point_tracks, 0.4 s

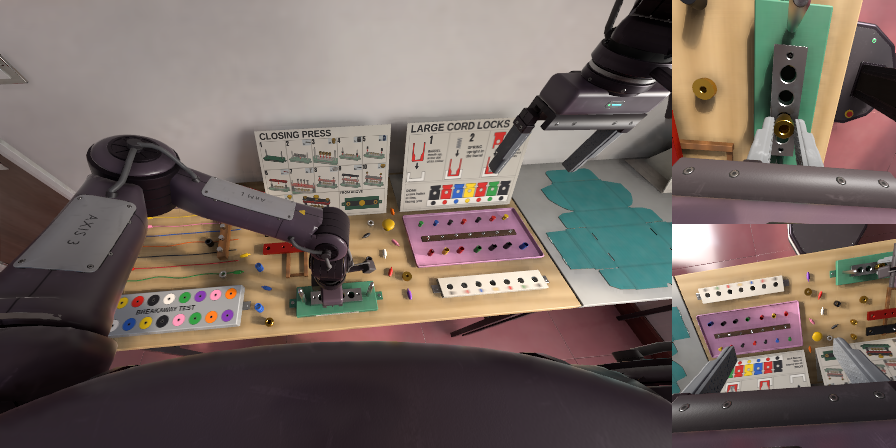R 312 -95 363, 0 56 83, -100 2 -2, 110. L -12 186 629, 1 55 83, 8 83 -55, 22. Base. Head -2 56. Camera 696, 0 -55 -83
0: (610.7, 80.2, 0.264)
1: (575.8, 161.3, 0.365)
2: (493.8, 162.8, 0.362)
10: (329.6, 275.8, 0.529)
11: (331.3, 299.8, 0.618)
12: (330.2, 284.4, 0.641)
base: (0.000, 0.000, 0.000)
head: (-0.028, 0.981)

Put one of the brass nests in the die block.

0: (610.3, 80.1, 0.264)
1: (575.6, 161.2, 0.364)
2: (493.6, 162.8, 0.362)
10: (329.3, 277.0, 0.537)
11: (330.8, 296.4, 0.631)
12: (330.3, 289.1, 0.642)
head: (-0.030, 0.981)
